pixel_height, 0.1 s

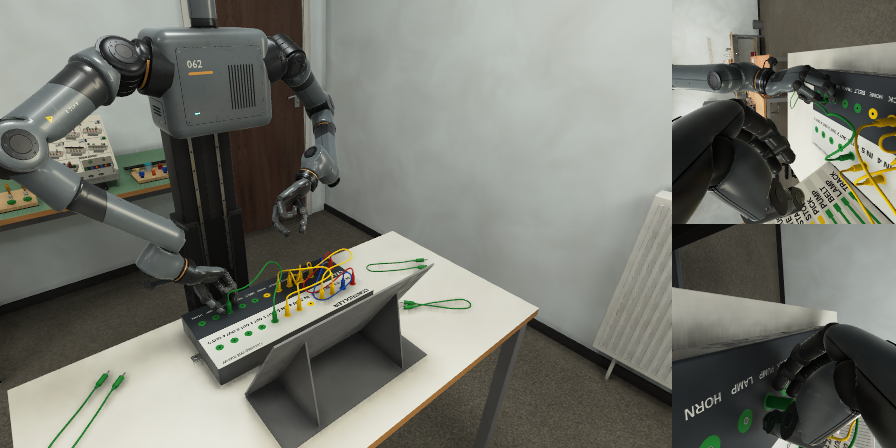R -278 688 842, 55 80 -26, 35 7 93, 23, tips 17 26 124, 25 63 123, 6 68 125, -13 40 66. L -103 518 951, 24 67 -70, 95 0 32, 25, tips 17 -26 124, 25 -68 125, 6 -67 124, -13 -41 67. Base. Camera 763, 1 46 89, 100 -2 0

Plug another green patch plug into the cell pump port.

R225304074500500500505t500500500i501512502m500500500r500500502 L293229245500500500501t500500500i500500500m500500500r500500501 B500500500
